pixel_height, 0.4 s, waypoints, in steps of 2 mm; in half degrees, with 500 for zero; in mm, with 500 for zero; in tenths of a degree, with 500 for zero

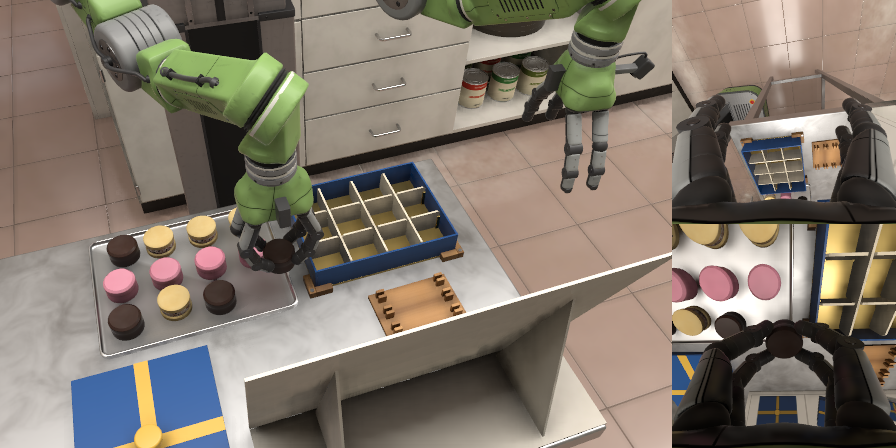R -70 666 547, 0 100 0, 94 0 33, 21, tips 19 -18 146, 18 19 146, -18 20 146, -18 -19 146. L 323 595 684, 0 100 0, 16 0 -99, 126, tips 19 73 147, 18 -74 146, -18 -74 146, -18 74 146. Base. Camera 1630, 1 75 67, 100 -1 0

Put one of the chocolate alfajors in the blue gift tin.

R318237480500501500485t499516494i501479492m501479492r501521492 L559145517500498500500i500500500m500500500r500500500 B500500500
